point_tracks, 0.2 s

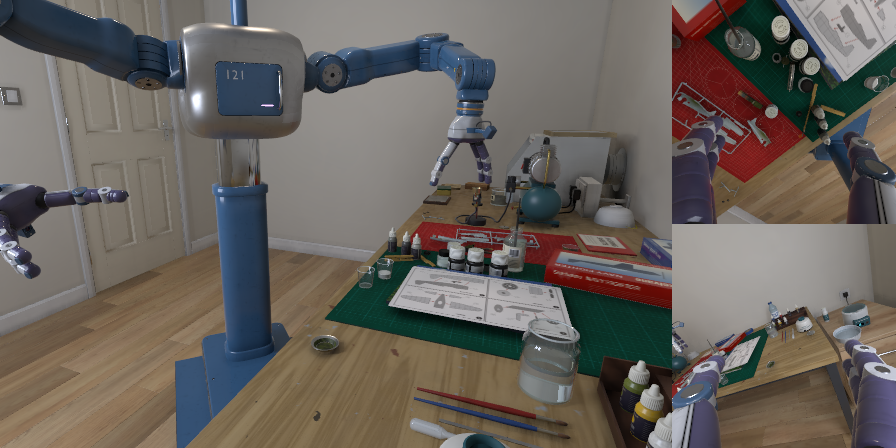R -344 2 512, 95 21 -24, -32 58 -75, 126, tips 0 -75 146, 12 74 147, -12 74 147. L 302 -110 942, -3 95 32, -94 9 -34, 126, tips 0 75 145, 12 -74 147, -12 -74 147. Camera 1086, 0 -97 -26
0: (5.5, 206.5, 0.540)
1: (114.7, 195.4, 0.567)
2: (22.7, 261.3, 0.457)
3: (0.000, -0.075, 0.146)
4: (0.012, 0.074, 0.147)
5: (-0.012, 0.074, 0.147)
10: (466.5, 126.6, 0.904)
11: (434.2, 178.9, 0.917)
12: (484.0, 176.1, 0.967)
13: (0.000, 0.075, 0.145)
14: (0.012, -0.074, 0.147)
15: (-0.012, -0.074, 0.147)

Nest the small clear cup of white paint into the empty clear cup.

0: (6.7, 206.0, 0.541)
1: (115.9, 195.1, 0.567)
2: (24.2, 260.7, 0.458)
10: (461.0, 133.8, 0.901)
11: (426.6, 184.5, 0.909)
12: (479.9, 185.7, 0.951)
